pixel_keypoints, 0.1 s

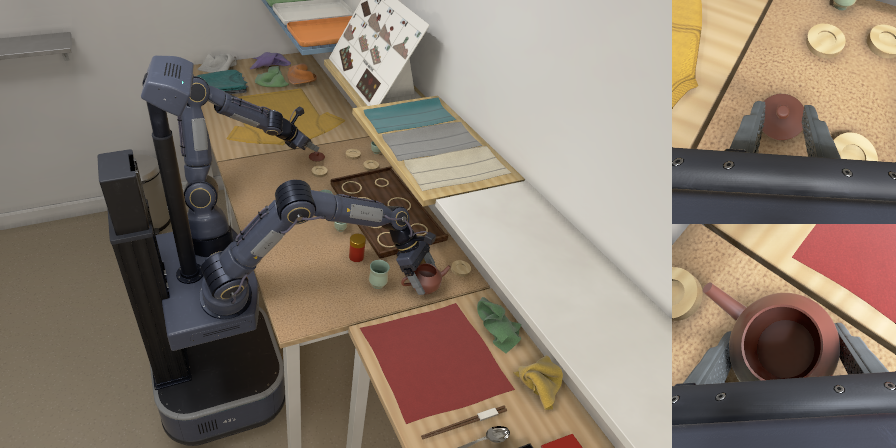R 271 166 1605, 48 82 33, -50 55 -67, 92. L -91 -301 2075, 59 24 77, 57 55 -61, 37. Base. Camera 1993, 3 -76 -65

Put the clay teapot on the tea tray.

R572533500595566498583598502 L455365500
